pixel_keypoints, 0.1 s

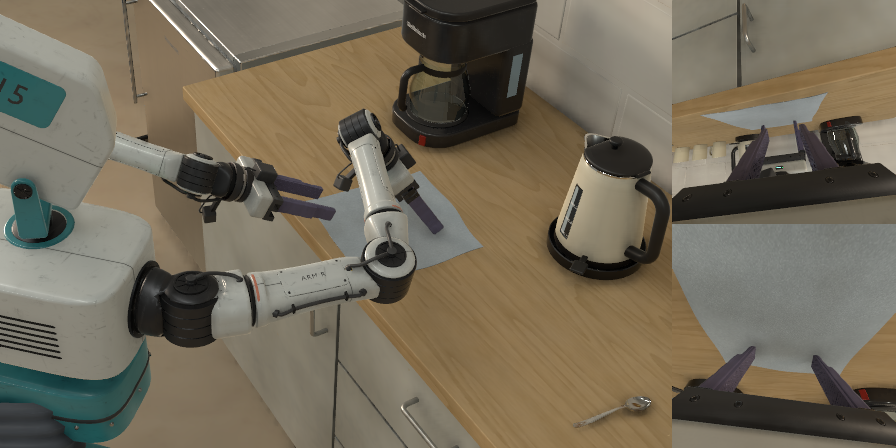R 167 -30 1956, 49 52 70, -38 -60 70, 103. L -28 -40 1883, 81 17 56, -36 -61 71, 56. Camera 2126, 3 -77 -64

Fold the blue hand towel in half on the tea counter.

R551416509593498507565440510 L430448500477449500491485500
